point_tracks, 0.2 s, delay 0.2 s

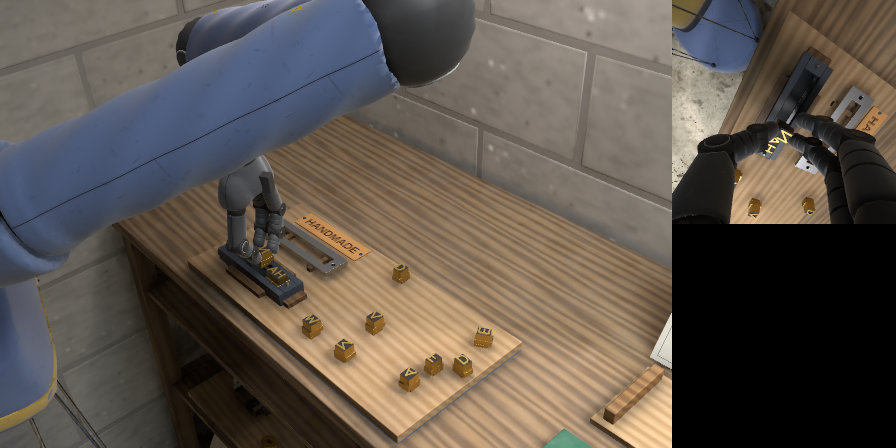R -128 38 1265, 11 79 60, 40 -59 70, 16, tips 0 -18 176, 15 24 178, -15 17 179. Camera 829, -6 -82 -57
0: (244.9, 186.8, 1.192)
1: (252.8, 252.7, 1.252)
2: (263.0, 239.4, 1.277)
3: (0.000, -0.018, 0.176)
4: (0.015, 0.024, 0.178)
5: (-0.015, 0.017, 0.179)

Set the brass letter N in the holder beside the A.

0: (246.8, 191.2, 1.193)
1: (257.4, 254.2, 1.258)
2: (262.9, 246.2, 1.273)
3: (0.000, -0.012, 0.174)
4: (0.015, 0.025, 0.178)
5: (-0.015, 0.009, 0.176)
